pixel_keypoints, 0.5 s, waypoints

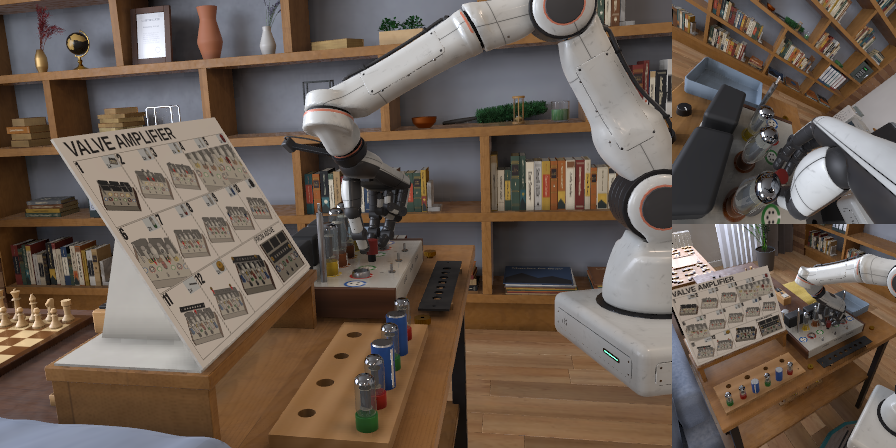R 71 33 1322, 7 98 20, 62 -20 76, 23, tips 21 41 176, 34 85 178, 9 86 177, -14 61 80, -32 59 72. Base. Camera 1178, -6 -98 -20

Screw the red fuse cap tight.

R531434500527528497542519503t500498500i500508500m500507500r500496511l502496511 B500500500
